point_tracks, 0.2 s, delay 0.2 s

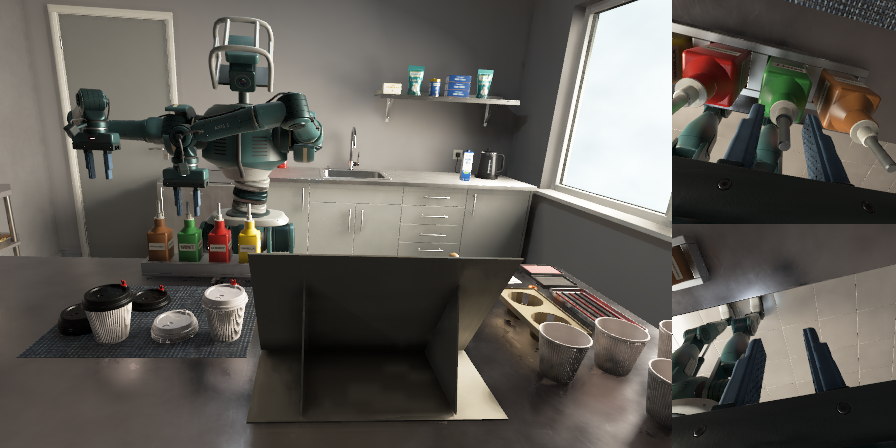R -691 -145 1146, -5 96 27, -100 -3 -8, 36. L -417 -35 1102, -4 96 27, -100 -2 -7, 36. Base. Camera 467, 5 -96 -27
0: (94.5, 131.8, 1.113)
1: (109.4, 174.1, 1.148)
2: (89.6, 173.4, 1.144)
10: (184.7, 168.1, 1.070)
11: (177.2, 210.3, 1.100)
12: (197.4, 210.8, 1.104)
base: (0.000, 0.000, 0.000)

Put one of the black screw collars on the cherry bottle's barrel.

0: (94.6, 131.8, 1.113)
1: (109.4, 174.1, 1.149)
2: (89.6, 173.4, 1.144)
10: (184.1, 142.4, 1.050)
11: (172.4, 186.0, 1.081)
12: (200.9, 187.0, 1.085)
